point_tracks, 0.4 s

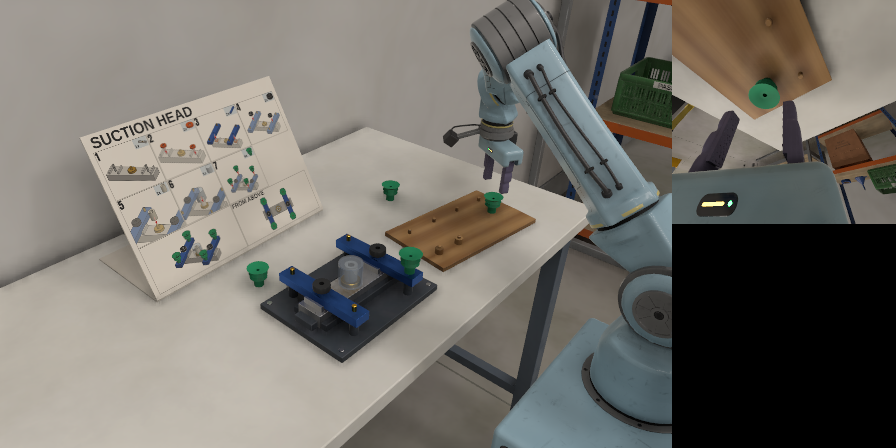R 320 -104 1282, 0 85 52, -30 -50 81, 54. Base. Camera 1535, 0 -85 -53
0: (496.4, 119.5, 1.219)
1: (497.4, 181.4, 1.252)
2: (479.6, 165.9, 1.312)
base: (0.000, 0.000, 0.000)

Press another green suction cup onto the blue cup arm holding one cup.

0: (495.8, 123.6, 1.222)
1: (496.7, 185.2, 1.255)
2: (479.1, 169.5, 1.316)
